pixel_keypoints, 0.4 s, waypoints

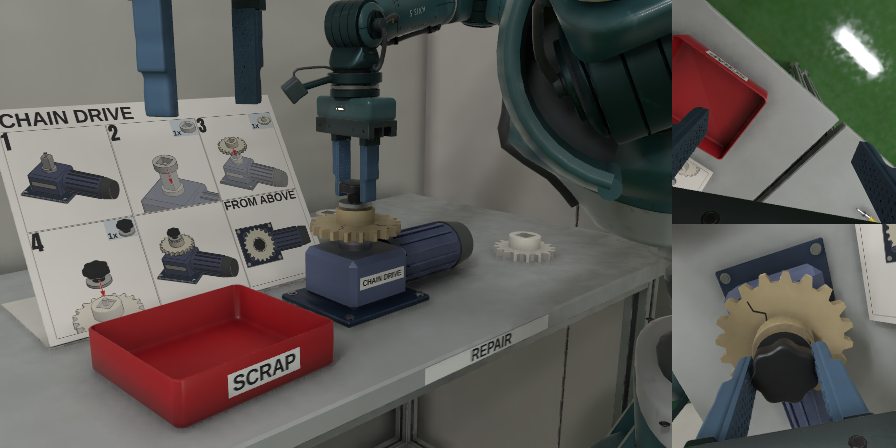R 25 -46 906, 1 97 24, -60 -19 78, 42. L -94 -97 507, 1 97 24, -36 23 -90, 110. Base. Camera 1183, -1 -97 -25

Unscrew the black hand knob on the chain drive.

R518306499538443524499444475 L364096500 B500500500
